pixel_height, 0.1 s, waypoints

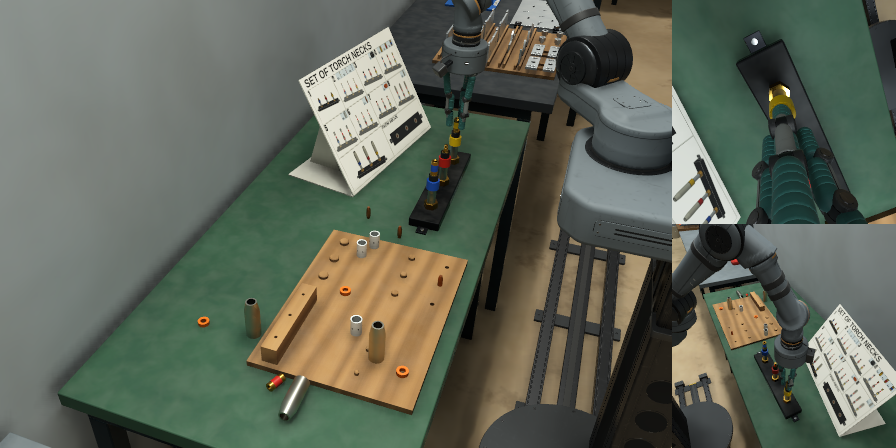R 297 754 1502, 1 100 1, 100 -1 -6, 22. Base. Camera 892, 0 58 82, 100 0 0

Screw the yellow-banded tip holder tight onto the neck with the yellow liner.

R457119138500428501500
